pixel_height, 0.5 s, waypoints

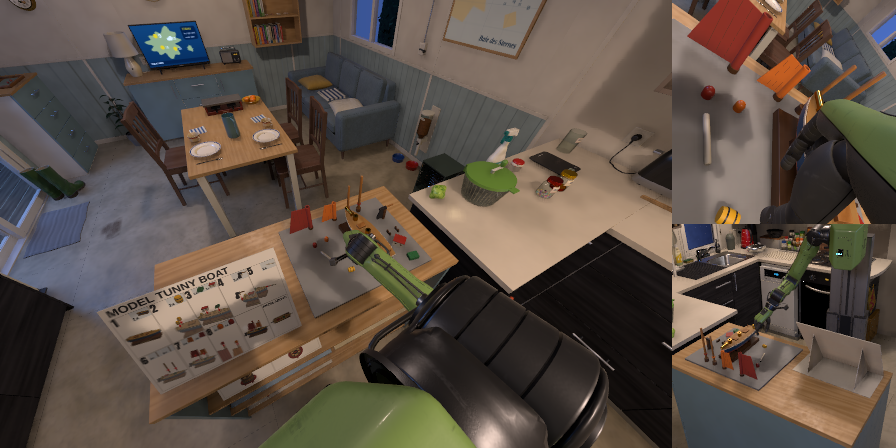R 58 673 451, 12 99 8, -18 -6 98, 26, tips 15 18 124, 15 75 126, 6 44 74, -10 40 66. Base. Head -37 49. Camera 794, 0 75 66, 100 0 0

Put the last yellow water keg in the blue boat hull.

R352263068495490495499t499501500i500500500m500500500r500500500 B500500500 E500500
